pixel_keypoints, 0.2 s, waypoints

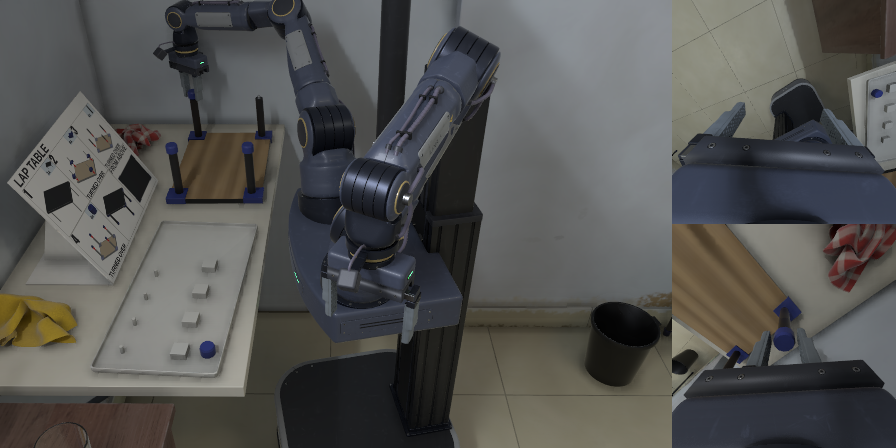R -410 -372 1809, 0 81 59, -81 -34 48, 37. L 47 138 914, 0 81 59, -89 -27 36, 110. Base. Camera 918, 0 -81 -59

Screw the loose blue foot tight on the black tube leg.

R351245500362308503351302498 L534544500492619500573662500 B500500500
